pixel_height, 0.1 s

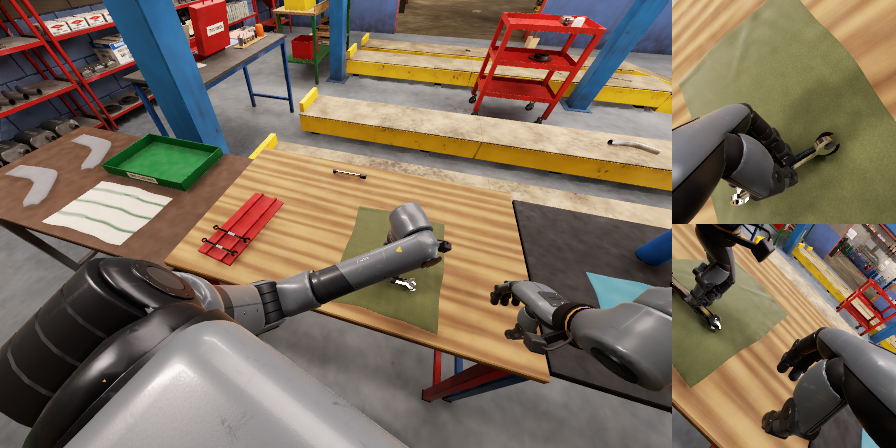R 349 507 184, 0 100 0, 11 0 99, 50, tips 17 13 124, 27 80 125, 6 80 124, -16 80 121. L 161 616 335, -14 87 -48, -15 -49 -86, 2, tips 17 -36 123, 24 -54 125, 6 -55 124, -14 -43 56. Base. Camera 651, 0 76 65, 100 0 0

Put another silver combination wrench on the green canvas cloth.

R505315144500500500499t499500500i500500500m500500500r500500500 L393274037500500500503t500501500i500498500m500499500r500500500
